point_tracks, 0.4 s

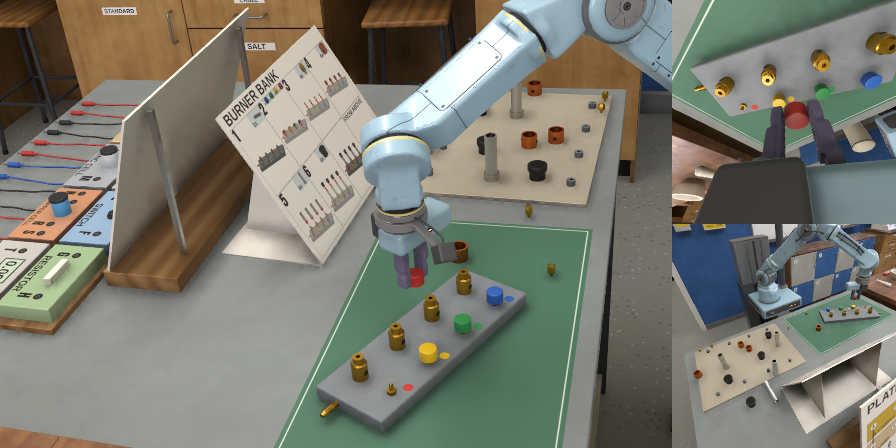R 97 73 1261, 12 85 52, 71 -44 55, 24. Base. Camera 860, -11 -85 -52
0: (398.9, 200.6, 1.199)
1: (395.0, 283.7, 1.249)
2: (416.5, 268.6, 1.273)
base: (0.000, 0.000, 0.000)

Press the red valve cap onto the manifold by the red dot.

0: (376.6, 240.5, 1.134)
1: (375.8, 325.0, 1.186)
2: (393.3, 311.6, 1.206)
